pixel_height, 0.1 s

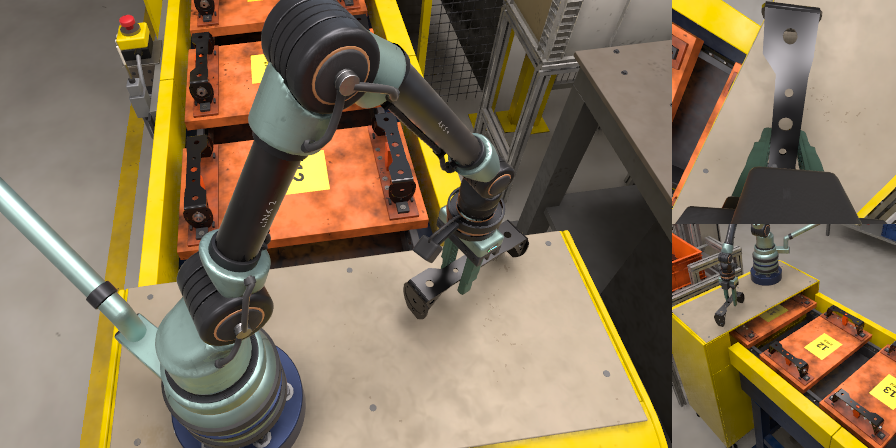R 149 685 398, 0 100 0, 55 0 -84, 28. Camera 849, -3 81 59, 100 4 0

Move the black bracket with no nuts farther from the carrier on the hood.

R482272182501474499490
